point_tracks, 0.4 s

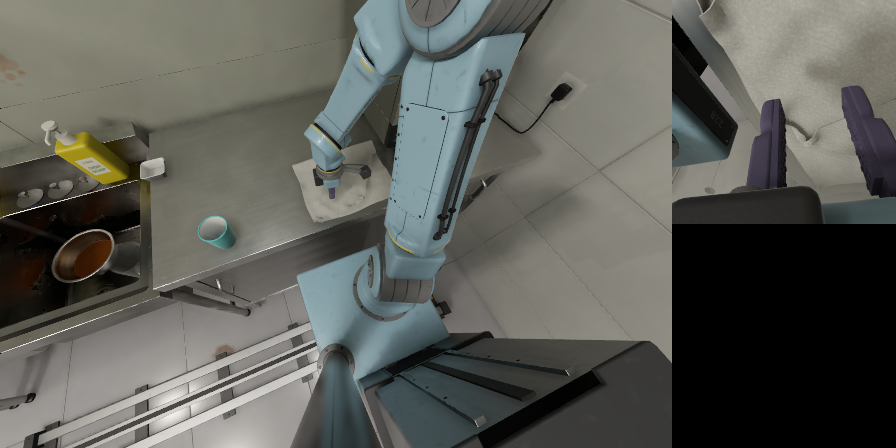R -13 -88 647, 2 51 86, -21 -84 50, 34. Camera 607, 0 -45 -90
0: (328.5, 161.4, 0.543)
1: (332.5, 199.8, 0.633)
2: (328.7, 185.4, 0.660)

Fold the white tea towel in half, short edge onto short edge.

0: (333.9, 154.4, 0.559)
1: (339.1, 191.2, 0.652)
2: (330.4, 178.6, 0.676)
